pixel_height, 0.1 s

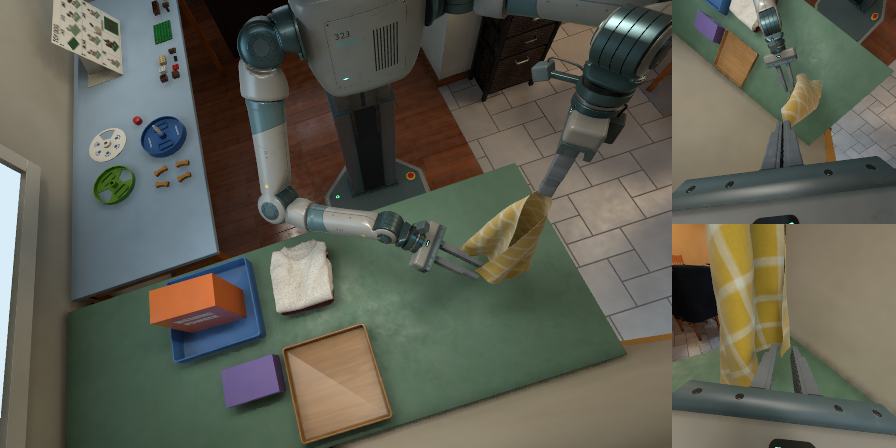R 213 1005 260, 86 34 -39, -41 0 -91, 25. L 282 641 312, -11 95 -28, 45 30 84, 2. Base. Camera 1244, -15 91 38, 99 16 0

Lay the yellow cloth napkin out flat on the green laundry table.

R482272239500500501500 L547186603500500500502 B500500500
